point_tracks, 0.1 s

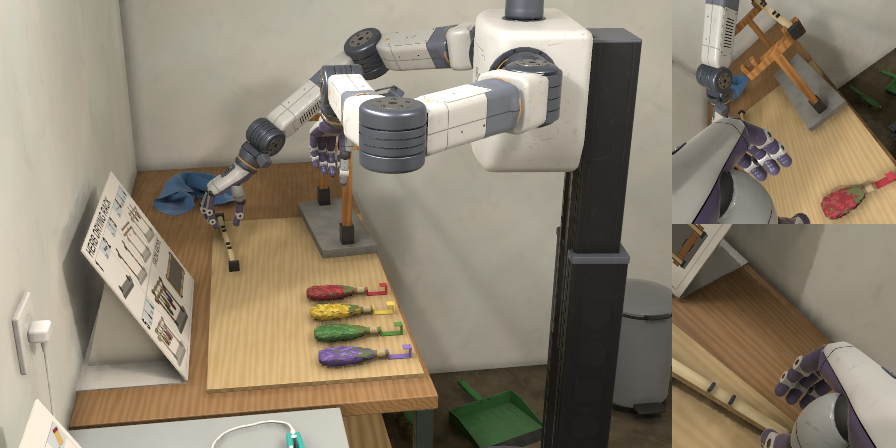R -261 -6 2102, 1 93 36, -98 8 -20, 33, tips 15 23 125, 21 71 126, 4 71 126, -12 72 121, -28 74 109. L 9 -97 1725, 1 94 34, 17 34 -93, 47, tips 15 -16 124, 21 -78 125, 4 -78 125, -12 -78 122, -28 -81 109. Base. Camera 827, -2 -93 -37
0: (222.0, 172.1, 2.059)
1: (235.8, 219.6, 2.108)
2: (213.4, 221.5, 2.097)
3: (0.015, 0.023, 0.125)
4: (0.021, 0.071, 0.126)
5: (0.004, 0.071, 0.126)
6: (-0.012, 0.072, 0.121)
7: (-0.028, 0.074, 0.109)
10: (339.3, 112.0, 1.684)
11: (342.7, 177.9, 1.694)
12: (336.8, 168.0, 1.756)
13: (0.015, -0.016, 0.124)
14: (0.021, -0.078, 0.125)
15: (0.004, -0.078, 0.125)
16: (-0.012, -0.078, 0.122)
17: (-0.028, -0.081, 0.109)
base: (0.000, 0.000, 0.000)

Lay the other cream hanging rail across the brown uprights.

0: (222.2, 181.5, 2.064)
1: (236.1, 228.6, 2.113)
2: (213.8, 230.5, 2.102)
7: (-0.028, 0.073, 0.109)
10: (339.2, 112.0, 1.684)
11: (342.6, 177.9, 1.694)
12: (336.7, 168.0, 1.756)
13: (0.014, -0.015, 0.125)
17: (-0.027, -0.080, 0.109)
